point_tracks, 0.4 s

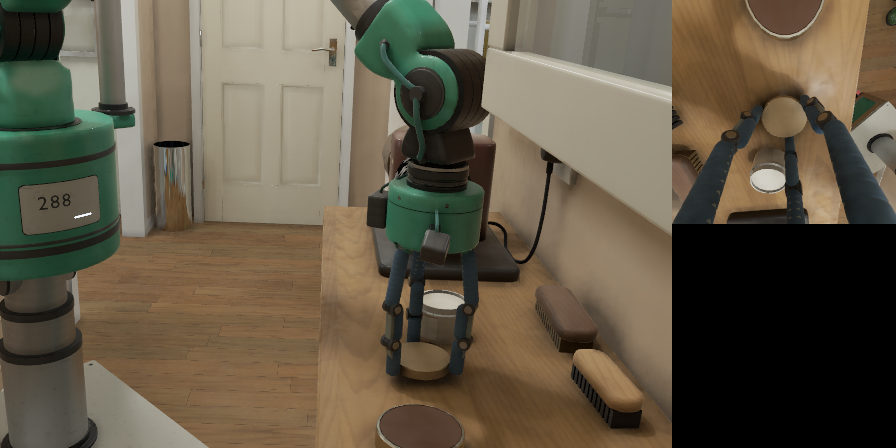R 97 147 790, -4 95 30, -81 14 -57, 67. Camera 397, 4 -95 -30
0: (429.2, 253.6, 0.753)
1: (447.3, 343.2, 0.814)
2: (391.2, 362.2, 0.765)

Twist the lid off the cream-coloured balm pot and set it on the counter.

0: (428.4, 259.8, 0.756)
1: (443.8, 349.7, 0.814)
2: (394.0, 366.9, 0.770)
